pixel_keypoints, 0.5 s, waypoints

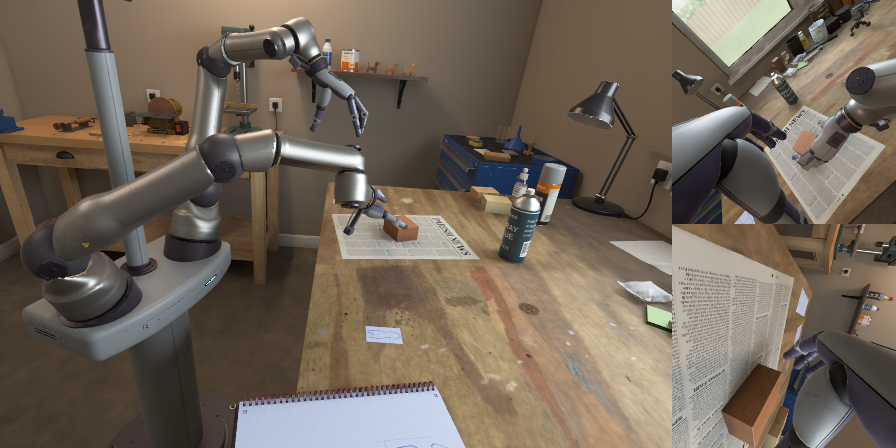R 153 -19 1039, 79 37 49, -38 -33 86, 106, tips 16 -25 129, 29 122 134, 6 120 135, -18 118 132. L 2 -257 987, -6 91 42, -98 -13 14, 106, tips 17 12 136, 28 -115 137, 6 -116 138, -18 -116 134. Camera 1365, 6 -91 -41

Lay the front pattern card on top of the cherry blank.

R513443468557481468535462471t500499498i501506496m500508495r499511494 L503286500
